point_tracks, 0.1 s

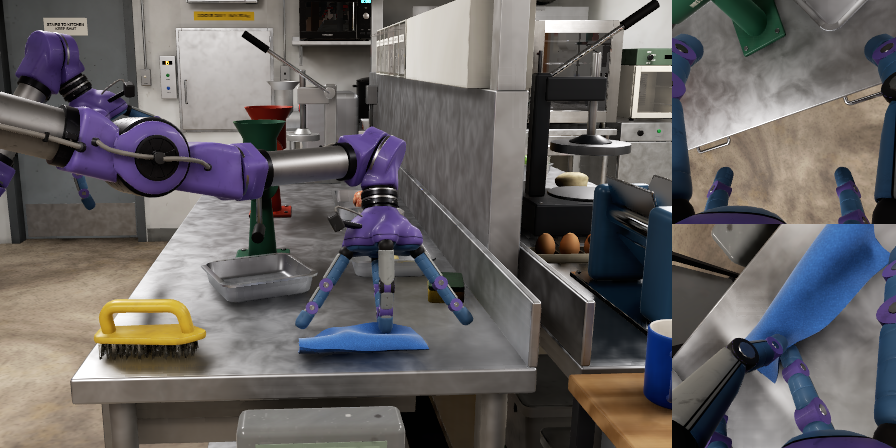R 76 152 1115, 3 97 -22, -5 22 97, 0, tips 0 -8 181, 128 0 172, 0 7 182, -128 0 172. L -411 -109 1456, 49 80 35, 39 16 -91, 195, tips 0 110 179, 110 0 179, 0 -110 179, -110 0 179. Camera 1308, 0 -98 -22
0: (380.5, 244.8, 1.142)
1: (384.5, 319.7, 1.105)
2: (383.0, 320.8, 1.125)
3: (0.000, -0.008, 0.181)
4: (0.128, 0.000, 0.172)
5: (0.000, 0.007, 0.182)
6: (-0.128, 0.000, 0.172)
10: (97.9, 120.0, 1.415)
11: (141.1, 174.8, 1.359)
12: (127.3, 165.5, 1.554)
13: (0.000, 0.110, 0.179)
14: (0.110, 0.000, 0.179)
15: (0.000, -0.110, 0.179)
16: (-0.110, 0.000, 0.179)

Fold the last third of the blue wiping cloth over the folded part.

0: (380.7, 244.7, 1.141)
1: (384.9, 319.6, 1.105)
2: (383.4, 320.7, 1.125)
3: (0.000, 0.006, 0.172)
4: (0.130, 0.000, 0.171)
5: (0.000, -0.015, 0.170)
6: (-0.129, 0.000, 0.171)
10: (98.0, 119.9, 1.415)
11: (141.2, 174.7, 1.358)
12: (127.3, 165.5, 1.554)
